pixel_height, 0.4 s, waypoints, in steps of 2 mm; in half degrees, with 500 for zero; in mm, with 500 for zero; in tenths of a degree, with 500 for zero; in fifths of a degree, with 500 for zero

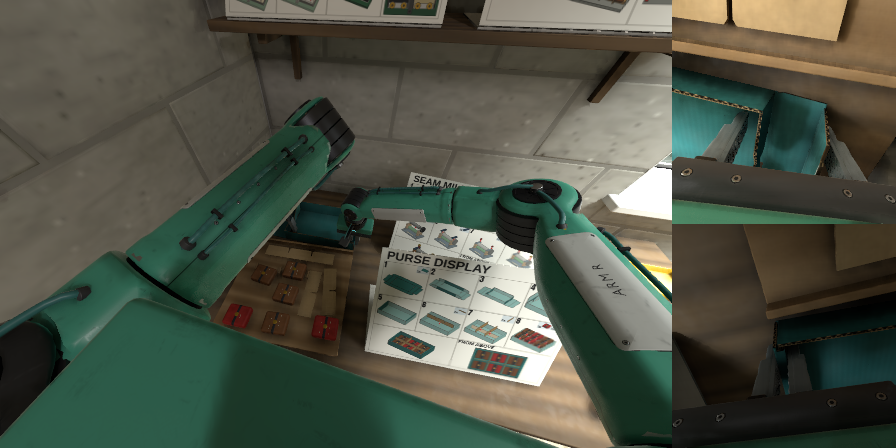R 64 639 480, 3 99 14, -97 0 23, 9. L -196 648 548, 17 98 6, -96 15 23, 75. Base. Head 17 49. Camera 1528, 0 75 66, 100 0 0

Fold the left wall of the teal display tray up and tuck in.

R353240444500500500491 L285228438501500507500 B500500500 E501500
